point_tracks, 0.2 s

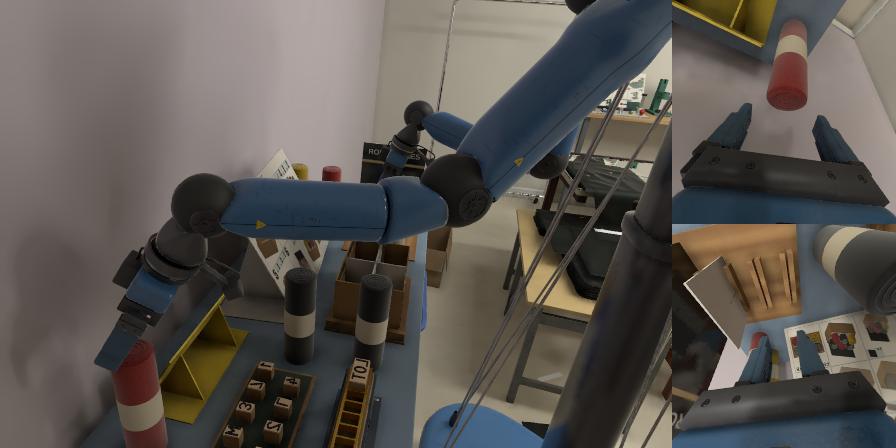R 122 -95 1235, -39 80 46, -21 41 -89, 36. L -280 145 594, -58 74 33, 4 44 -90, 86. Camera 626, 6 -90 -44
0: (399.2, 150.4, 1.180)
1: (380.5, 185.0, 1.260)
2: (378.1, 192.0, 1.210)
10: (164.4, 268.1, 0.554)
11: (107.0, 361.1, 0.546)
12: (137.5, 308.2, 0.642)

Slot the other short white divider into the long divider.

0: (407.4, 147.7, 1.216)
1: (388.9, 181.3, 1.297)
2: (386.7, 188.1, 1.247)
10: (164.4, 268.1, 0.554)
11: (106.9, 361.1, 0.546)
12: (137.5, 308.2, 0.641)
